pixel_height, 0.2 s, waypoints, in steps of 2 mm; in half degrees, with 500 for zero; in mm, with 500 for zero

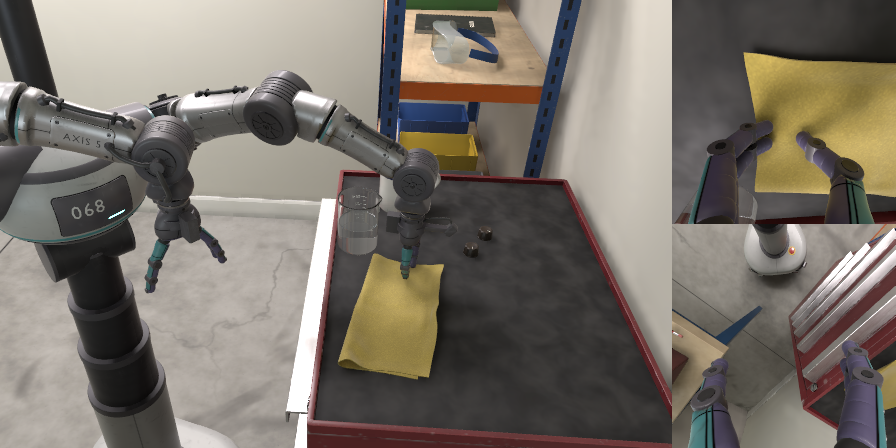R -189 483 586, 0 100 0, 76 0 65, 83, tips 0 -50 96, 8 49 97, -8 49 97. L 120 601 738, 0 100 0, -26 0 -97, 17, tips 0 15 96, 8 -14 97, -8 -14 97. Camera 1573, 0 57 82, 100 -1 0

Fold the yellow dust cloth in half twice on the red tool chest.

R185268545 L406268485500500500496t500496500i500502500m500502500
